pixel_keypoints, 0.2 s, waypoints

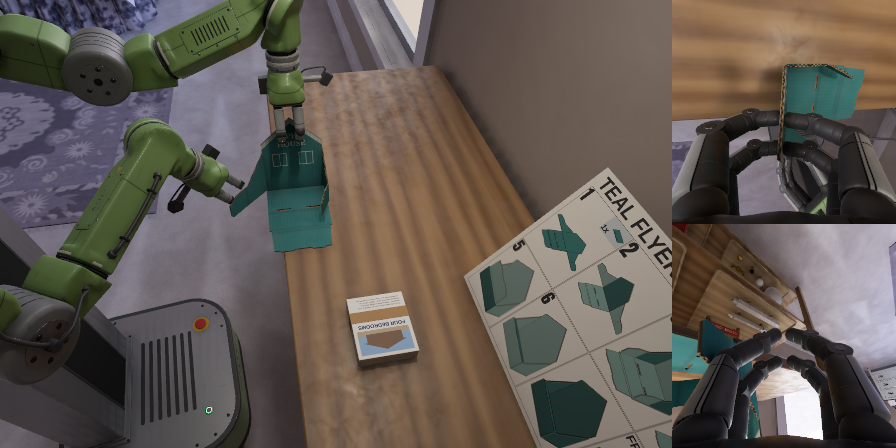R -233 -79 875, 20 16 97, -84 -49 25, 3, tips 19 -10 147, 18 10 146, -18 10 147, -18 -10 146. L -94 -176 841, 2 74 67, 15 66 -73, 0, tips 17 5 129, 18 -9 129, -18 -9 129, -18 6 127. Base. Camera 1406, 1 -63 -78

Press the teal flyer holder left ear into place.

R371428478406461476395453480t500500500i500500500m500500500r500500500 L448291503454379503453370503t501486488i501520488m501521486r501483488 B500500500
